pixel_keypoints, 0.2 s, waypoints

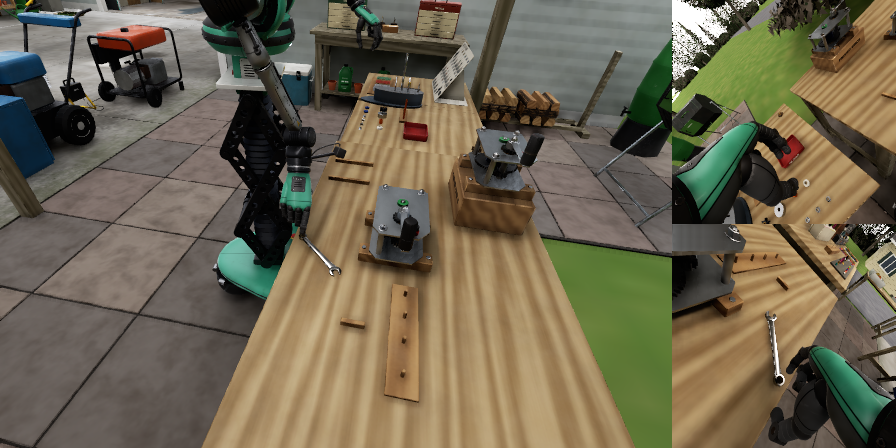R -86 -4 901, -6 70 71, 0 71 -70, 35, tips 15 13 112, 15 82 114, 6 43 74, -10 40 66, -21 39 59. L 123 -709 1344, -5 78 62, -92 -28 29, 36, tips 15 -22 124, 24 -72 125, 7 -73 125, -10 -40 66, -21 -39 60. Base. Camera 1447, 5 -78 -62

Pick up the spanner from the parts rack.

R470447489472493483467511487t501503495i501497493m500500501r499500500l500500500 L533181500524232499535235501t500500500i500501500m500499500r500500500l500500500
